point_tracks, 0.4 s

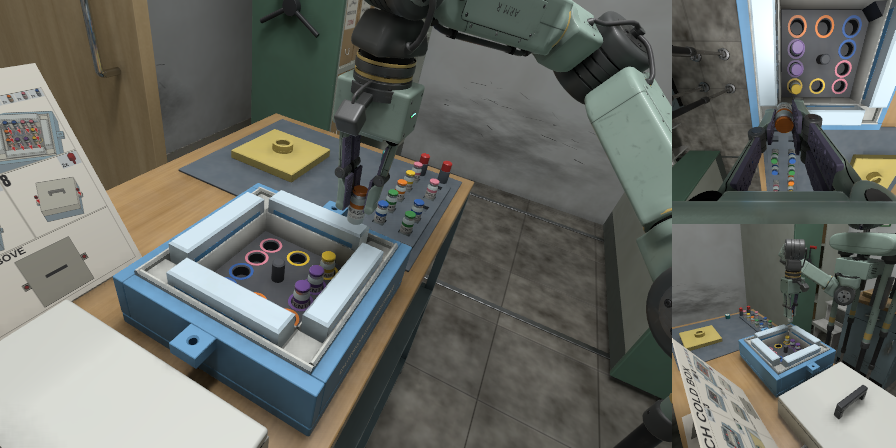R 31 -37 521, -13 80 59, -87 -37 31, 20. Base. Camera 1260, 13 -80 -58
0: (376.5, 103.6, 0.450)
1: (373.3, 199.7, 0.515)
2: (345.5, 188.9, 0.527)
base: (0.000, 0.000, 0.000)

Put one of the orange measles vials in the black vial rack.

0: (312.4, 163.2, 0.404)
1: (314.7, 259.7, 0.469)
2: (289.9, 248.2, 0.480)
